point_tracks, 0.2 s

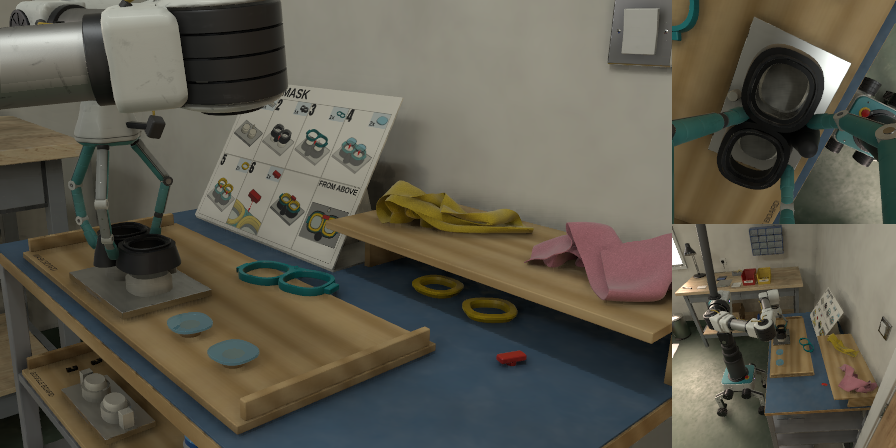R -302 28 959, 0 95 30, -83 17 -53, 68, tips 0 -46 199, 27 17 198, -35 24 199. Base. Camera 380, 1 -96 -28
0: (110.3, 158.6, 0.923)
1: (149.7, 237.1, 0.983)
2: (87.1, 248.9, 0.936)
3: (0.000, -0.046, 0.199)
4: (0.027, 0.017, 0.198)
5: (-0.035, 0.024, 0.199)
base: (0.000, 0.000, 0.000)

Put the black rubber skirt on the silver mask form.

0: (107.2, 164.2, 0.922)
1: (144.3, 242.1, 0.980)
2: (92.2, 253.6, 0.942)
3: (0.000, -0.028, 0.197)
4: (0.025, 0.007, 0.196)
5: (-0.026, 0.006, 0.196)
